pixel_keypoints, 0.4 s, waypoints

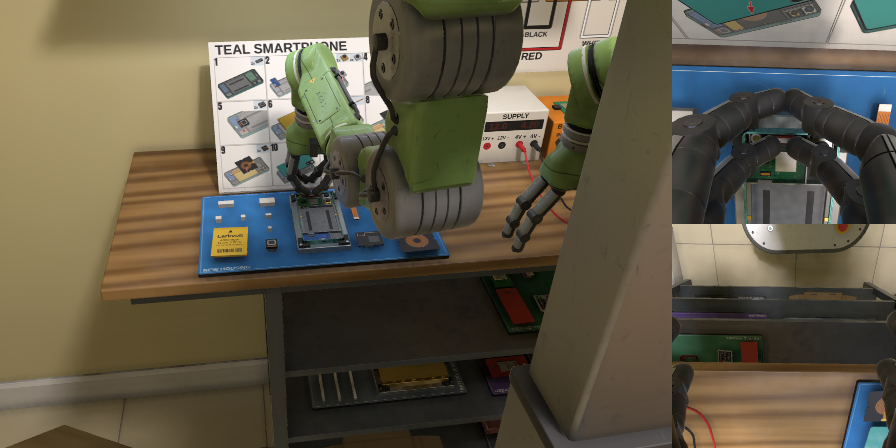R 338 13 969, -1 83 56, -98 9 -16, 126, tips 18 -74 147, 18 74 147, -18 74 147, -18 -74 147. L -51 -80 1260, -4 72 70, 99 -7 13, 0, tips 18 6 146, 18 -6 146, -18 -9 147, -18 10 147. Camera 691, 2 -83 -56

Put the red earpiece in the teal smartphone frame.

R738407500 L474364500481438501465439499t500507501i500492501m500495500r500504500
